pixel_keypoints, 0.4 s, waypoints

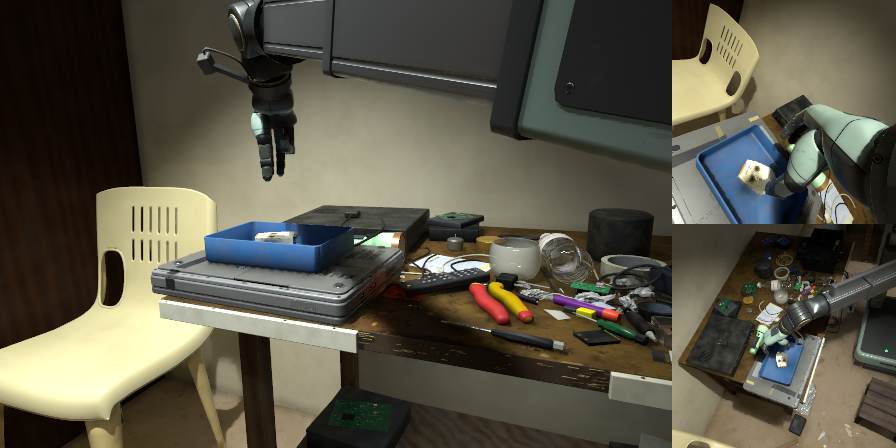R -109 -90 752, 3 98 20, 2 -20 98, 68, tips 15 5 124, 24 88 125, 6 88 125, -10 40 66. Camera 254, -3 -98 -20

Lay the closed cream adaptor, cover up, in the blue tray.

R431307500431420503439414496t500500500i500500500m500499500r500500500
